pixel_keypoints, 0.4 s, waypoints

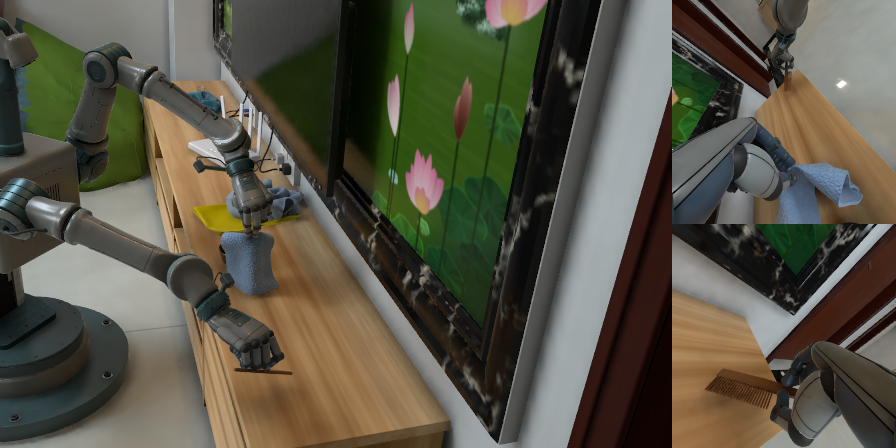R -133 269 1274, 18 94 28, 85 -1 -53, 0, tips 17 36 104, 19 58 105, 7 32 70, -8 29 64, -17 30 57. L -197 20 1622, 5 87 49, -46 -41 79, 1, tips 15 -38 123, 23 -53 120, 7 -54 124, -8 -29 64, -17 -31 56. Camera 1256, 8 -90 -44

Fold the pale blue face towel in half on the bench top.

R411630500421720501430721501t501503497i501494496m500500500r500500499l501500501 L415457480420525480422529483t502478490i498509496m497512494r500500499l500500501
